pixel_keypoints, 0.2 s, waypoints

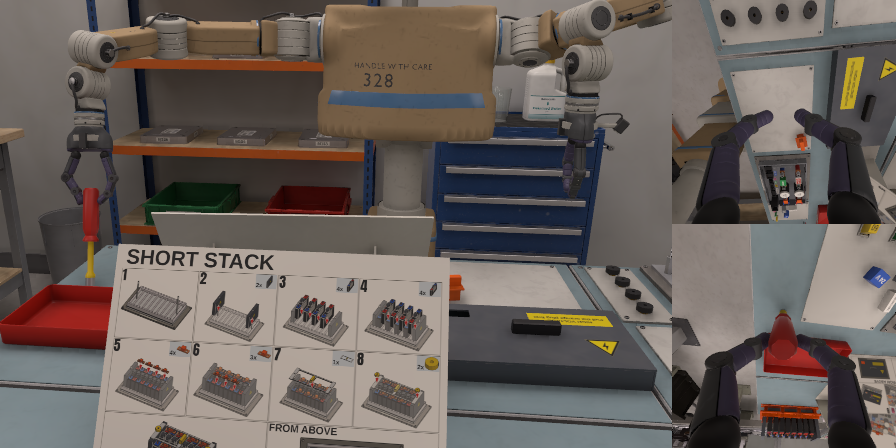R -514 -55 1290, -1 100 8, 100 0 1, 25, tips 0 -22 146, 0 19 146. L 456 -71 1194, -1 95 32, -13 32 -94, 24, tips 0 20 146, 0 -20 146. Base. Camera 537, 1 -95 -32

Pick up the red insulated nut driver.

R252374489246460486260460486t500505498i500493498 L740353500734450498729440502t500500500i500500500 B500500500
